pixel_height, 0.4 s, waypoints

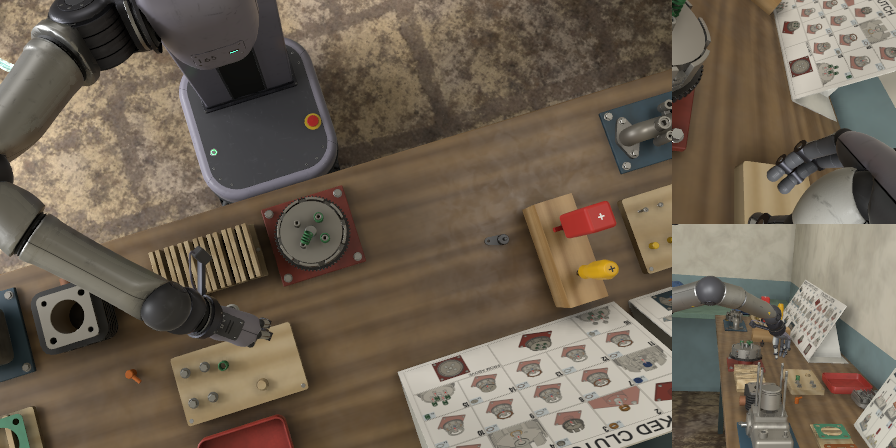R -145 1027 -48, 0 100 0, 91 0 -41, 26, tips 13 20 105, 20 58 106, 5 59 106, -8 34 55. Base. Camera 1122, 0 99 11, 100 0 0

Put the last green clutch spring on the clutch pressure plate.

R217367077499497500501t500500500i500500500m500500500r500500500 B500500500
